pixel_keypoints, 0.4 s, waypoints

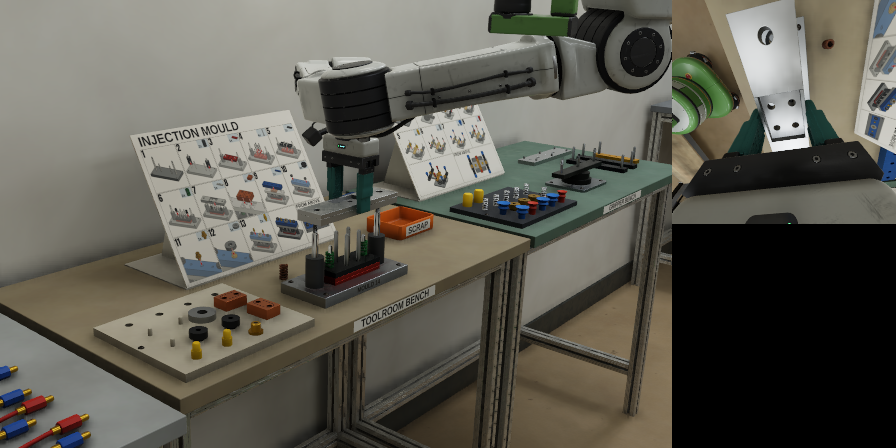R 24 -39 1517, -2 96 29, -75 -21 62, 56. Base. Camera 570, 2 -95 -30

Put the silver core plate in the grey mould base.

R513385504524486507498476502 B500500500
